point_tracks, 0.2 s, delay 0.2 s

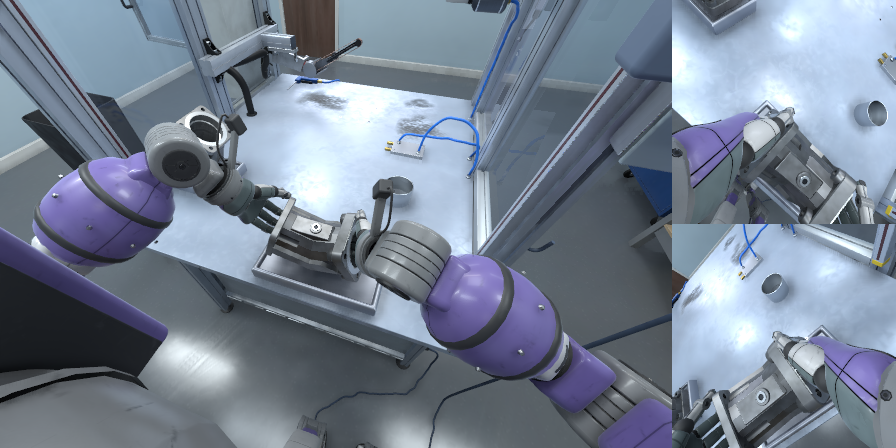R -14 27 479, -80 -2 60, 60 6 80, 0, tips 65 95 80, 24 78 105, 5 84 111, -13 78 106. L -75 -1 489, 83 49 26, 34 -7 -94, 0, tips 64 -95 80, 24 -78 105, 4 -84 111, -13 -75 104. Camera 530, 0 -64 -77
0: (386.8, 241.7, 0.407)
1: (324.3, 237.4, 0.471)
2: (330.9, 237.5, 0.487)
3: (0.065, 0.095, 0.080)
4: (0.024, 0.078, 0.105)
5: (0.005, 0.084, 0.111)
6: (-0.013, 0.078, 0.106)
10: (237.2, 189.7, 0.457)
11: (296.8, 222.3, 0.479)
12: (294.7, 223.0, 0.498)
13: (0.064, -0.095, 0.080)
14: (0.024, -0.078, 0.105)
15: (0.004, -0.084, 0.111)
16: (-0.013, -0.075, 0.104)

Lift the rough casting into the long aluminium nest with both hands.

0: (392.9, 247.7, 0.414)
1: (330.2, 243.1, 0.477)
2: (336.5, 242.7, 0.493)
3: (0.065, 0.094, 0.081)
4: (0.024, 0.063, 0.098)
5: (0.004, 0.084, 0.111)
6: (-0.013, 0.079, 0.106)
10: (245.9, 190.7, 0.453)
11: (305.8, 222.9, 0.476)
12: (303.5, 223.4, 0.495)
13: (0.064, -0.095, 0.079)
14: (0.024, -0.064, 0.097)
16: (-0.014, -0.077, 0.107)
